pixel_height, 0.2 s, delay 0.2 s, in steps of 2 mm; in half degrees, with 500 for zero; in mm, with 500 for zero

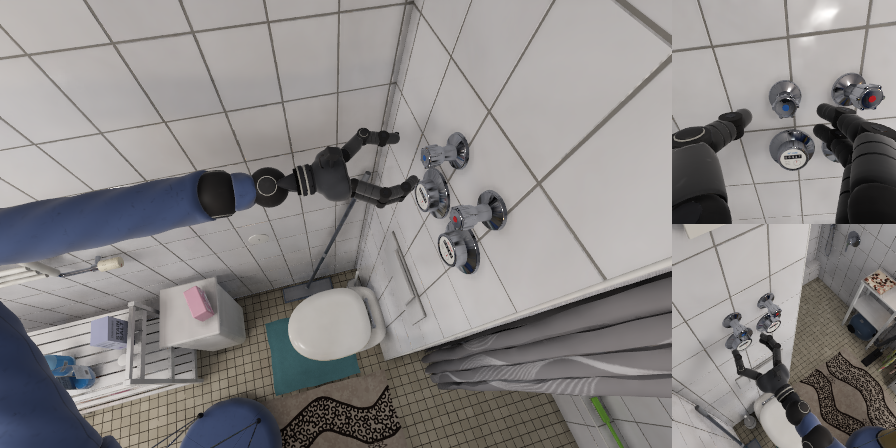R 130 478 390, 97 0 25, 24 17 -96, 85, tips 0 -54 177, 15 53 178, -15 53 178. Camera 2152, 1 89 46, 100 -1 0

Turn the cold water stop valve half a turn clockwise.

R414158836500499499469t500517500i500484500m500484500
